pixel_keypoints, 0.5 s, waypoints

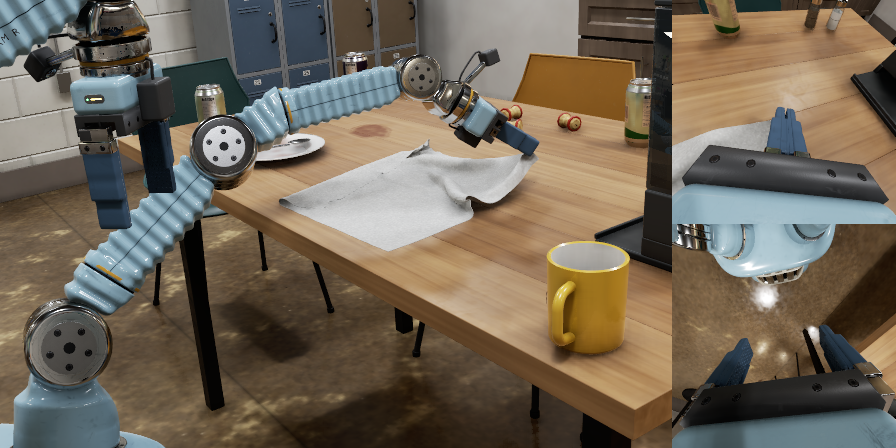R -193 -26 783, 8 93 35, 21 -36 91, 94. L 312 -129 1305, 86 44 28, 11 37 -92, 2. Camera 439, -8 -93 -35

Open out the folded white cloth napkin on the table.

R282276500 L653375527716417525712414522
